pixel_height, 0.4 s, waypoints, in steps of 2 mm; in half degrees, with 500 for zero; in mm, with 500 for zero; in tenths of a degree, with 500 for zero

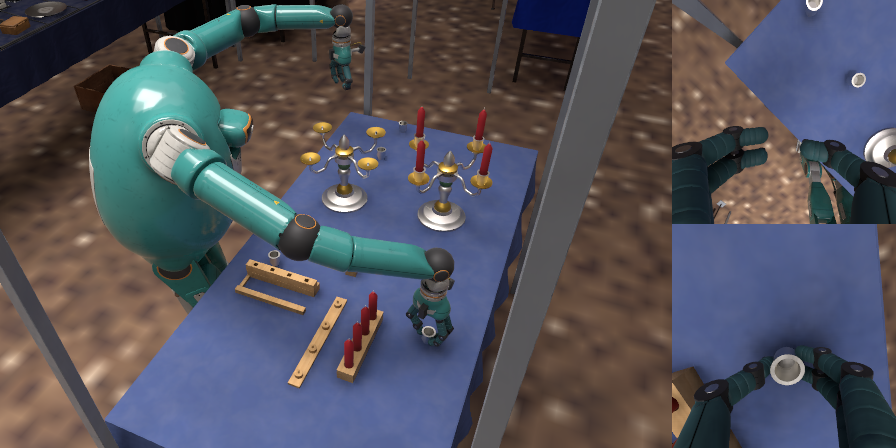R 201 1095 849, 0 100 1, 79 0 -62, 20, tips 0 -17 145, 12 20 146, -12 19 146. L 7 916 1756, 0 100 0, 37 0 -93, 30, tips 0 24 129, 12 -23 130, -12 -23 130. Base. Camera 1883, -1 66 75, 100 2 0

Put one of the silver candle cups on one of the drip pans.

R427328402500500500485t500518492i500485494m500484494 L341084483500500500499t500500500i500500500m500500500 B500500500
